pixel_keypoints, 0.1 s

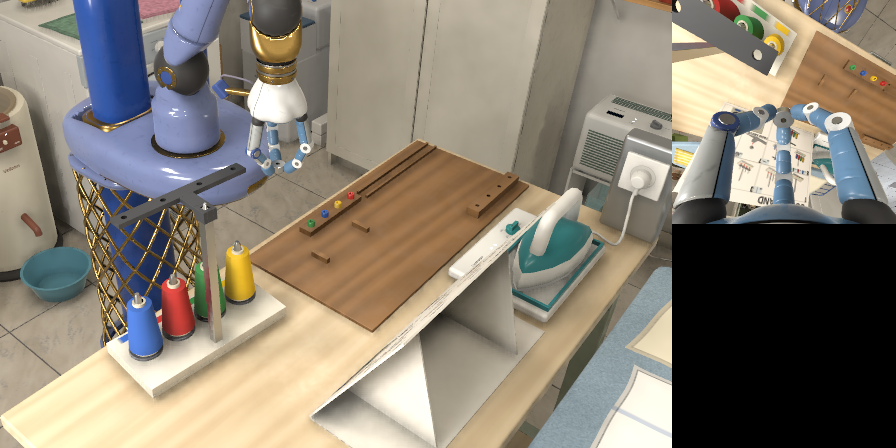R -92 -98 1161, -3 80 60, 71 -40 58, 19, tips 0 -18 146, 15 9 147, -15 8 146. Base. Camera 916, 4 -80 -59

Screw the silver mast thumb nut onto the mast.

R419301458415411464426402458t500510496i487491493m511493495 B500500500
